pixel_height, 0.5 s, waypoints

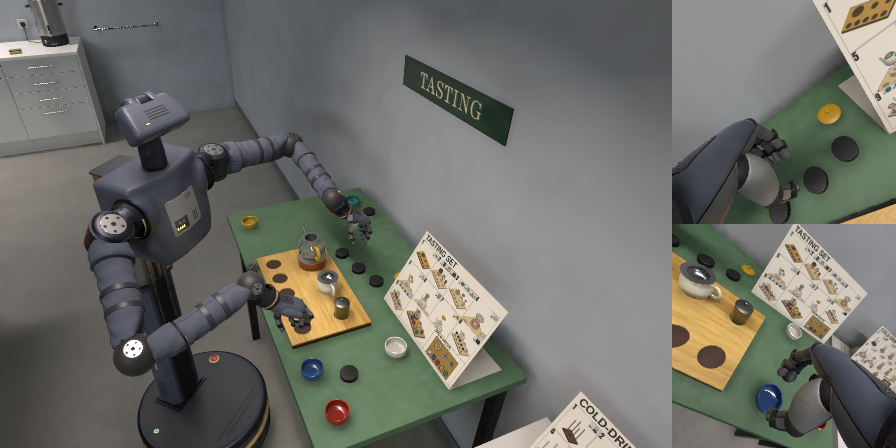R -126 1012 960, 0 100 0, 96 0 29, 44, tips 15 17 124, 24 76 125, 6 76 125, -10 40 66, -21 39 59. L 87 1025 1399, -1 100 0, -90 -1 -44, 29, tips 15 -24 124, 21 -68 126, 4 -68 126, -12 -68 122, -27 -70 109. Base. Camera 1186, 0 56 83, 100 0 0

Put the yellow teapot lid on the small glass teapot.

R292324174t500500500i500500500m500500500r500500500l500500500 L389254110499541499495t500498500i500500500m500501500r500500500l500500500 B500500500
